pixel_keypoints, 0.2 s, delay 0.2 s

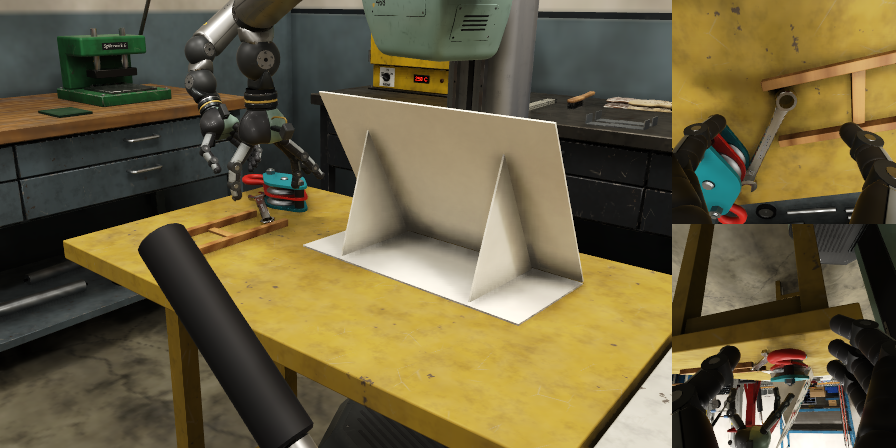R -237 -141 1535, 41 87 -28, 80 -19 56, 79, tips 0 -49 145, 23 47 147, 0 48 146, -23 48 146. L -130 -71 1225, 3 94 33, -85 20 -49, 103, tips 0 61 145, 23 -102 129, 0 -60 146, -23 -102 130. Base. Camera 1263, 0 -95 -32

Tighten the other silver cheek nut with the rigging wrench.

R381347500379414499418405501t500500500i500500500m500500500r500500500 L426358504407459509453446499t500490500i500500500m500518500r500500500 B500500500
